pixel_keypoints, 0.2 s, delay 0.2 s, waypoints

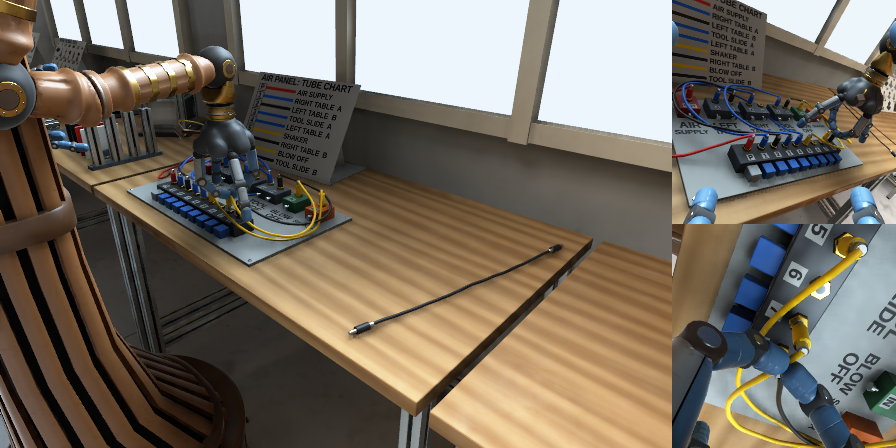R -242 -64 1083, 1 90 44, 89 -21 41, 0, tips 0 -8 165, 121 0 174, 0 10 165, -121 0 174. L -664 -279 1168, 98 -10 16, 4 -71 -70, 195, tips 0 110 179, 110 0 179, 0 -109 179, -109 0 179. Camera 505, 0 -90 -44

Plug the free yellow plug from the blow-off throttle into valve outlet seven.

R388384503390461503398459503t500511491i496500502m500484488r503500502 L179335499216269500247384500t500501500i500500501m500500500r499500500
